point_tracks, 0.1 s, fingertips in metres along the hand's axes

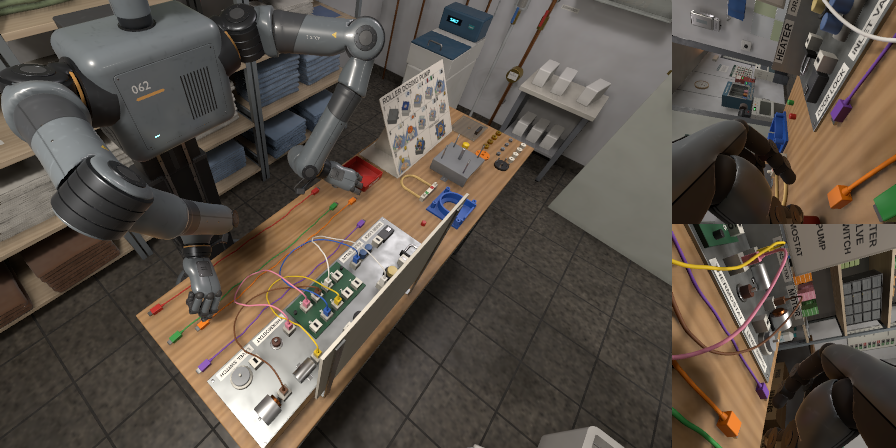R -336 215 793, -41 87 28, 67 49 -55, 10, tips 17 28 124, 25 65 125, 6 44 75, -13 40 66. L 56 -119 1083, 37 11 92, -88 -29 38, 10, tips 16 -28 123, 25 -65 125, 6 -44 75, -13 -40 67. Base. Camera 858, 8 -60 -79
0: (212.6, 270.2, 0.760)
1: (195.1, 307.1, 0.802)
2: (200.5, 314.8, 0.785)
3 thumb: (0.017, 0.028, 0.124)
4 index: (0.025, 0.065, 0.125)
5 middle: (0.006, 0.044, 0.075)
6 ring: (-0.013, 0.040, 0.066)
10: (339.0, 178.8, 0.973)
11: (347.8, 186.2, 1.089)
12: (355.7, 188.4, 1.078)
13 thumb: (0.016, -0.028, 0.123)
14 index: (0.025, -0.065, 0.125)
15 middle: (0.006, -0.044, 0.075)
16 ring: (-0.013, -0.040, 0.067)
base: (0.000, 0.000, 0.000)

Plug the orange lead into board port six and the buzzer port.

0: (213.2, 270.4, 0.761)
1: (195.5, 307.2, 0.802)
2: (200.9, 315.0, 0.786)
6 ring: (-0.013, 0.040, 0.067)
10: (339.1, 179.4, 0.973)
11: (347.8, 186.5, 1.090)
12: (355.8, 188.8, 1.079)
13 thumb: (0.016, -0.027, 0.123)
16 ring: (-0.013, -0.040, 0.066)
